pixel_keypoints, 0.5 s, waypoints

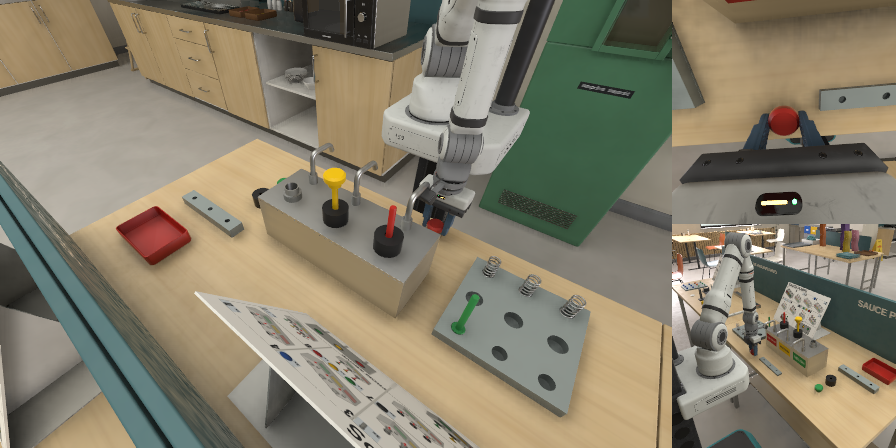R 247 4 745, 2 71 70, -78 -43 46, 40. Base. Camera 556, -2 -72 -70

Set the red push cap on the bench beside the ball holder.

R609447507606511510588497503
